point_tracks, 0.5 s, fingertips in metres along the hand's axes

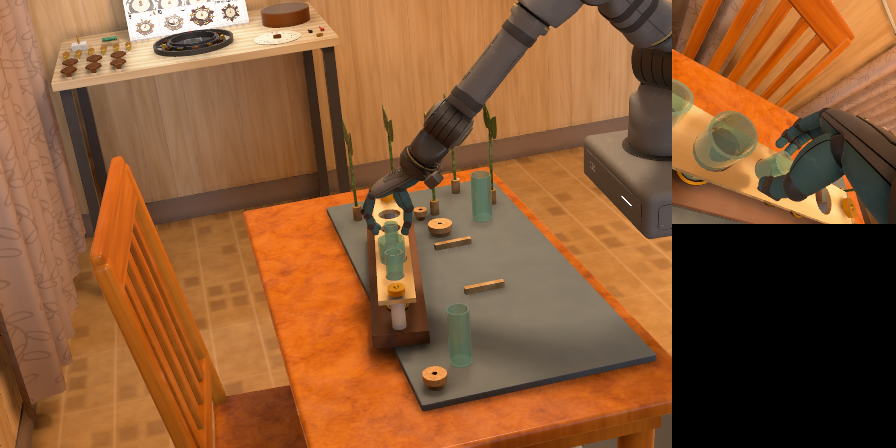R 92 7 1617, 10 89 45, -95 -6 31, 37, tips 12 15 104, 18 64 105, 3 64 105. Base. Camera 845, -11 -89 -43
0: (383.9, 162.5, 1.562)
1: (405.3, 228.3, 1.608)
2: (373.1, 226.4, 1.625)
3 thumb: (0.012, 0.015, 0.104)
4 index: (0.018, 0.064, 0.105)
5 middle: (0.003, 0.064, 0.105)
base: (0.000, 0.000, 0.000)

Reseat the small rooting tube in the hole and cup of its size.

0: (382.0, 151.8, 1.526)
1: (406.1, 219.7, 1.569)
2: (371.4, 218.4, 1.588)
3 thumb: (0.012, 0.014, 0.104)
4 index: (0.018, 0.066, 0.105)
5 middle: (0.003, 0.065, 0.105)
